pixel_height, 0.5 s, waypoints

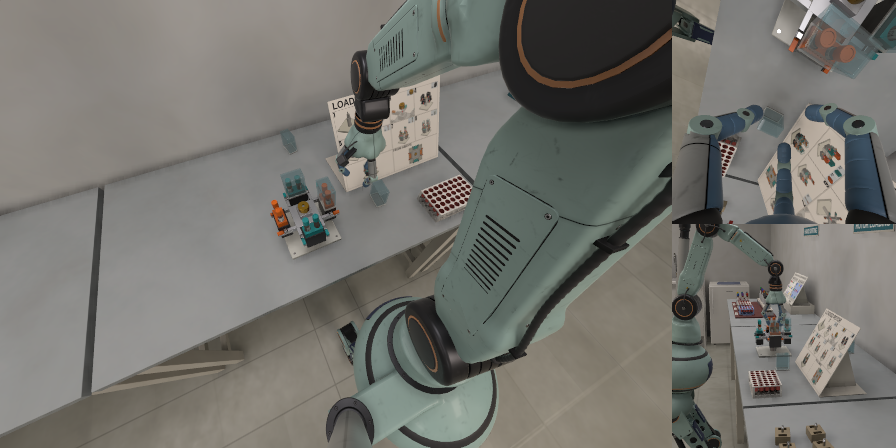R 66 462 424, -1 100 1, -39 -1 92, 55, tips 0 -35 146, 31 18 146, -31 18 146. Base. Camera 665, 0 87 50, 100 0 0

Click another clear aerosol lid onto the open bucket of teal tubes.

R383182107498501499499t500500500i501500500m500500500 B500500500
